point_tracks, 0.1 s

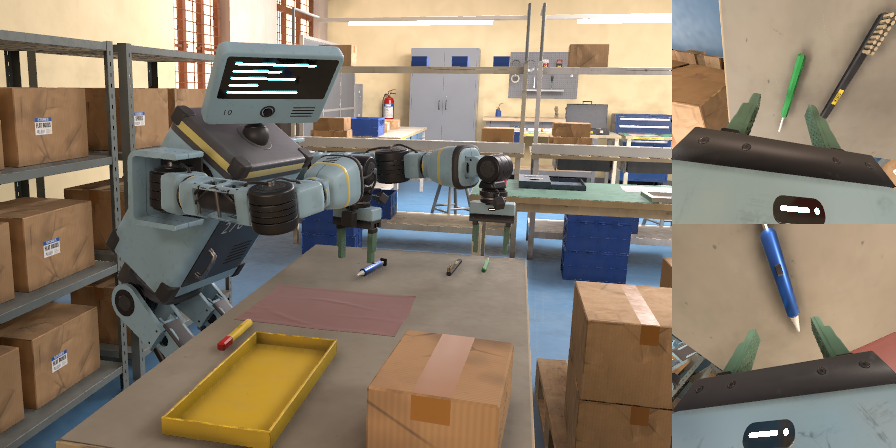R 49 76 1678, -2 98 19, 83 12 -55, 72. L 398 63 1780, -1 98 20, -96 -7 27, 63. Base. Camera 449, 1 -98 -19
0: (356.2, 205.6, 1.655)
1: (339.3, 251.5, 1.703)
2: (371.3, 257.1, 1.653)
10: (491.9, 201.6, 1.757)
11: (473.0, 246.3, 1.792)
12: (505.8, 248.7, 1.769)
base: (0.000, 0.000, 0.000)

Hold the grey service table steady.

0: (370.6, 204.9, 1.691)
1: (353.0, 250.2, 1.736)
2: (386.6, 254.8, 1.693)
10: (491.9, 201.6, 1.757)
11: (473.0, 246.3, 1.792)
12: (505.8, 248.8, 1.769)
